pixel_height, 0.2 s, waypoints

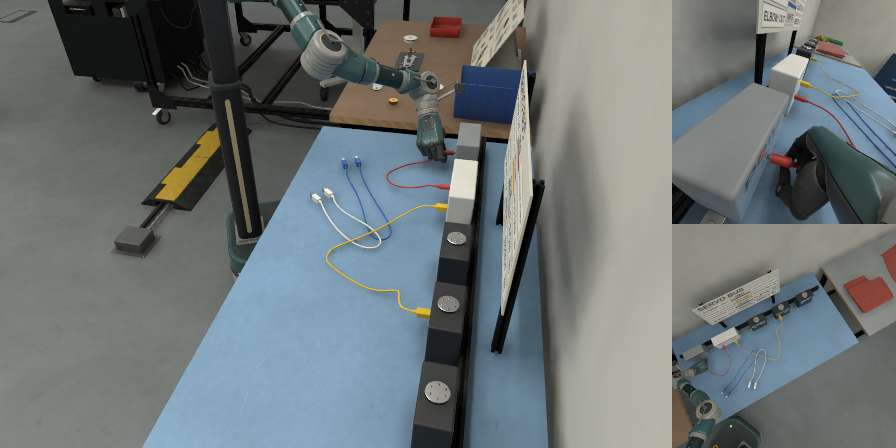R 289 830 1308, 37 92 -10, -26 1 -97, 0, tips 17 41 106, 19 50 108, 6 45 62, -10 43 56, -22 42 51. Base. Camera 845, -2 63 78, 100 3 0

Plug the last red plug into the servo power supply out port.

R445160016500500501500t502506497i502493495m500499501r500500500l500500500 B500500500
